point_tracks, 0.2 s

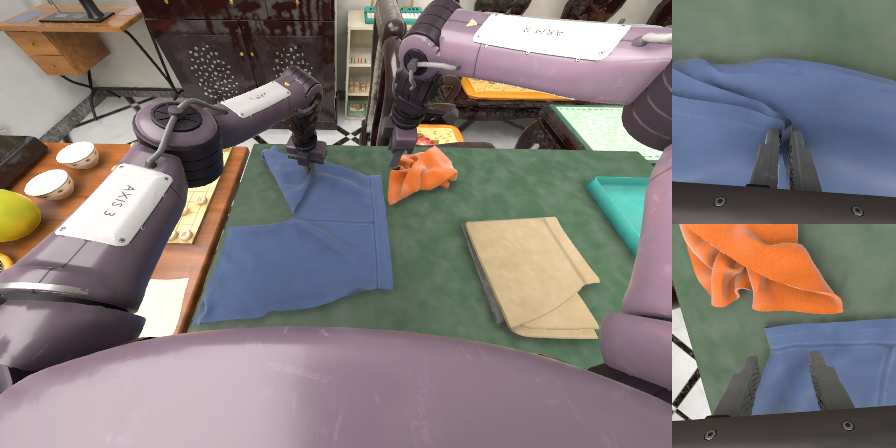R 153 -187 602, 1 35 94, -4 94 -35, 44. L -83 -174 744, 2 44 90, 97 21 -13, 8. Base. Head 2 58. Camera 1321, 0 -53 -85
0: (404.6, 118.4, 0.489)
1: (391.2, 143.8, 0.613)
2: (392.4, 163.6, 0.591)
10: (304.8, 143.1, 0.637)
11: (314.1, 171.4, 0.743)
12: (306.0, 169.9, 0.746)
base: (0.000, 0.000, 0.000)
head: (0.037, 1.004)

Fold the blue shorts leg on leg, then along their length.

0: (404.5, 118.4, 0.489)
1: (391.2, 143.8, 0.613)
2: (392.4, 163.6, 0.591)
10: (301.5, 140.3, 0.626)
11: (310.8, 169.2, 0.732)
12: (303.6, 168.1, 0.735)
head: (0.038, 1.004)
